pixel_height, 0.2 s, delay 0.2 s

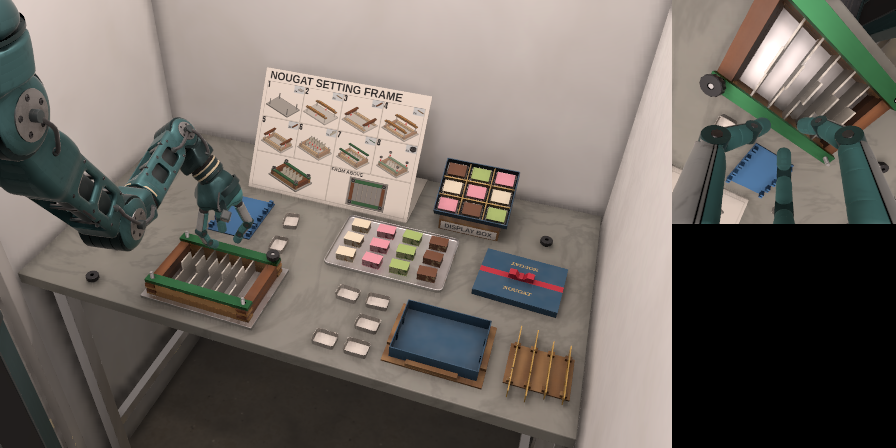R -239 916 1089, 0 100 0, -98 0 21, 38, tips 0 -27 153, 23 14 152, -24 14 152. Base. Camera 1012, 0 63 78, 100 0 0

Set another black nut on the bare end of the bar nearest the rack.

R182227096499435500500t500501500i500500500m500500500 B500500500
